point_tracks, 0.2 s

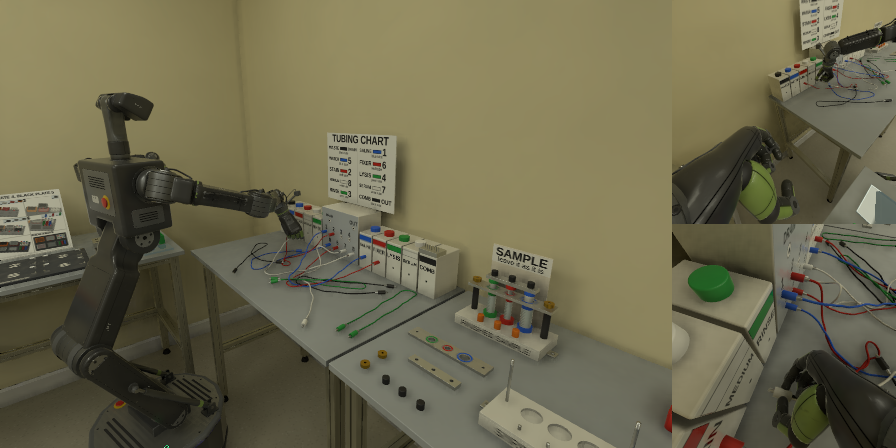R -177 59 1733, 12 62 77, 57 60 -57, 2, tips 18 34 106, 19 56 108, 6 45 63, -10 43 56, -22 42 51. L -805 -149 1861, 15 98 -14, -95 10 -30, 17, tips 17 -25 106, 17 -70 108, 6 -43 74, -10 -41 66, -21 -39 60. Base. Camera 1445, -1 -96 -28
0: (292.1, 219.5, 1.640)
1: (296.2, 234.1, 1.740)
2: (298.6, 237.0, 1.727)
3: (0.018, 0.034, 0.106)
4: (0.019, 0.056, 0.108)
5: (0.006, 0.045, 0.063)
6: (-0.010, 0.043, 0.056)
7: (-0.022, 0.042, 0.051)
10: (173.8, 170.9, 1.878)
11: (172.0, 193.9, 1.855)
12: (179.8, 193.3, 1.866)
13: (0.017, -0.025, 0.106)
14: (0.017, -0.070, 0.108)
15: (0.006, -0.043, 0.074)
16: (-0.010, -0.041, 0.066)
17: (-0.021, -0.039, 0.060)
base: (0.000, 0.000, 0.000)

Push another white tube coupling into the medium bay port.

0: (295.2, 219.6, 1.651)
1: (299.3, 234.2, 1.749)
2: (301.4, 236.8, 1.738)
3: (0.020, 0.050, 0.097)
4: (0.022, 0.041, 0.099)
5: (0.006, 0.044, 0.063)
7: (-0.021, 0.042, 0.051)
10: (173.8, 171.0, 1.878)
11: (172.0, 194.0, 1.855)
12: (179.9, 193.4, 1.867)
13: (0.017, -0.024, 0.107)
